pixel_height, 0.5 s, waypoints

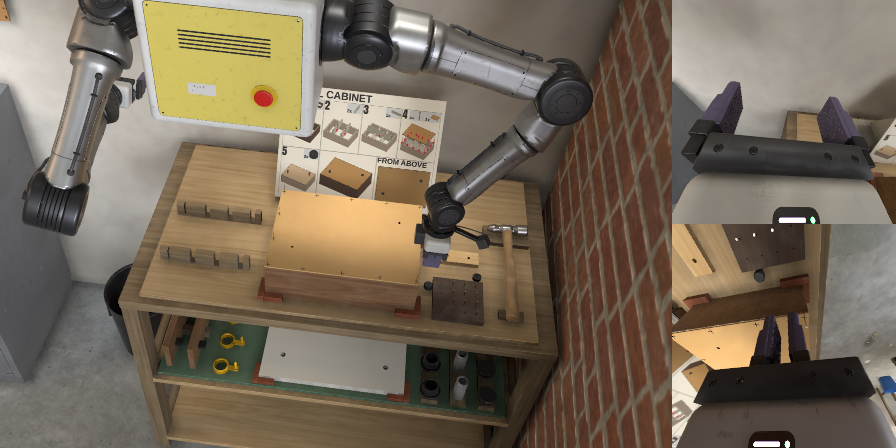R 284 1235 1071, 0 100 0, -11 0 -99, 13. L -450 1025 1415, 7 22 97, 99 8 -9, 94. Base. Camera 1416, 4 73 69, 100 -5 0

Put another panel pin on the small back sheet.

R453276122500500500500 L120077392 B500500500
